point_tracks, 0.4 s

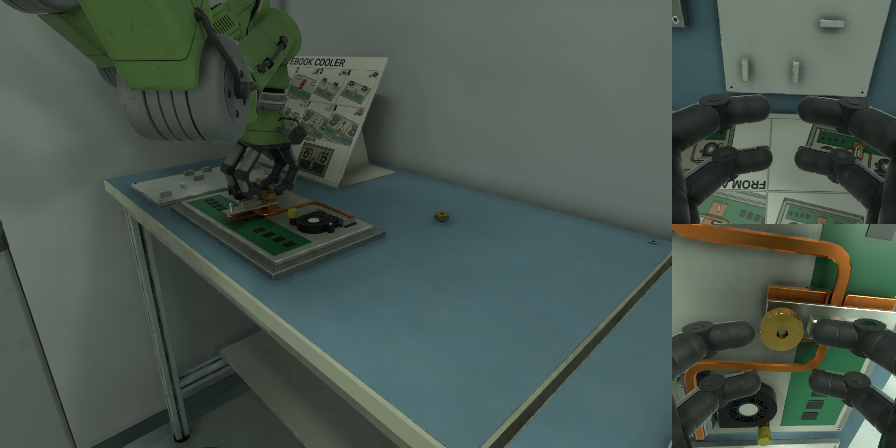R -133 -52 759, -13 92 37, -64 21 -74, 32, tips 18 -24 131, 18 24 130, -18 24 131, -18 -24 131. L -183 -231 1016, 1 92 39, -66 -28 69, 15, tips 18 15 130, 18 -16 131, -18 -15 130, -18 15 130. Base. Camera 283, -1 -92 -39
0: (264.4, 125.5, 0.714)
1: (271.1, 191.3, 0.778)
2: (248.3, 196.1, 0.739)
3: (0.018, -0.024, 0.131)
4: (0.018, 0.024, 0.130)
5: (-0.018, 0.024, 0.131)
6: (-0.018, -0.024, 0.131)
10: (253.2, 71.8, 0.970)
11: (253.7, 124.5, 1.029)
12: (261.7, 126.4, 1.004)
13: (0.018, 0.015, 0.130)
14: (0.018, -0.016, 0.131)
15: (-0.018, -0.015, 0.130)
16: (-0.018, 0.015, 0.130)
base: (0.000, 0.000, 0.000)

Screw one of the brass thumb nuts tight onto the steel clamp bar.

0: (262.9, 126.0, 0.707)
1: (255.3, 192.1, 0.767)
2: (258.1, 200.2, 0.719)
3: (0.019, -0.025, 0.131)
5: (-0.018, 0.024, 0.130)
6: (-0.018, -0.023, 0.131)
10: (253.3, 71.9, 0.970)
11: (253.7, 124.5, 1.029)
12: (261.7, 126.4, 1.004)
